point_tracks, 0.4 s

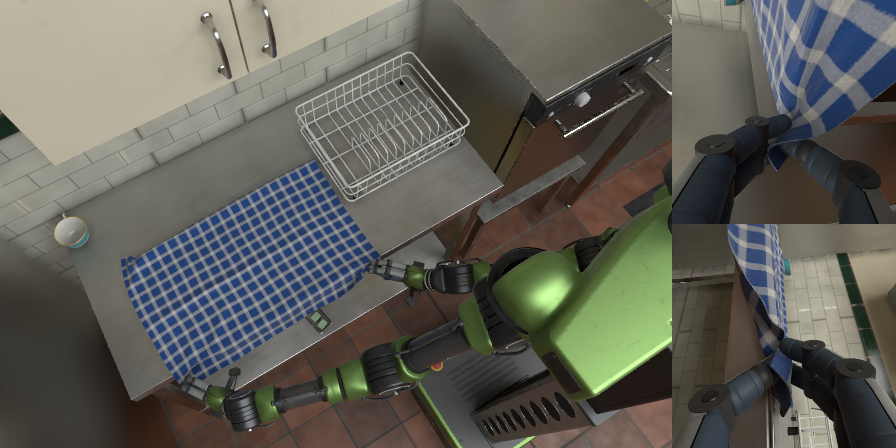R 108 124 1528, -97 -21 12, -3 -41 -91, 0, tips 0 -4 146, 12 5 147, -12 5 148. L -379 412 1412, -86 -22 46, 31 50 81, 0, tips 0 4 145, 12 -3 147, -12 -4 147. Camera 2360, -3 -41 -91
0: (416.2, 277.2, 1.513)
1: (373.6, 268.7, 1.537)
2: (373.9, 266.3, 1.519)
3: (0.000, -0.004, 0.146)
4: (0.012, 0.005, 0.147)
5: (-0.012, 0.005, 0.148)
10: (223.4, 400.1, 1.357)
11: (189.7, 384.0, 1.420)
12: (185.7, 382.0, 1.404)
13: (0.000, 0.004, 0.145)
14: (0.012, -0.003, 0.147)
15: (-0.012, -0.004, 0.147)

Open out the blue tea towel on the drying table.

0: (416.2, 277.2, 1.513)
1: (373.4, 270.1, 1.548)
2: (374.0, 264.8, 1.508)
3: (0.000, -0.023, 0.145)
4: (0.012, 0.023, 0.146)
5: (-0.012, 0.023, 0.146)
10: (219.0, 387.2, 1.324)
11: (184.3, 370.3, 1.386)
12: (181.4, 366.3, 1.371)
13: (0.000, -0.018, 0.132)
14: (0.012, 0.015, 0.138)
15: (-0.012, 0.014, 0.137)
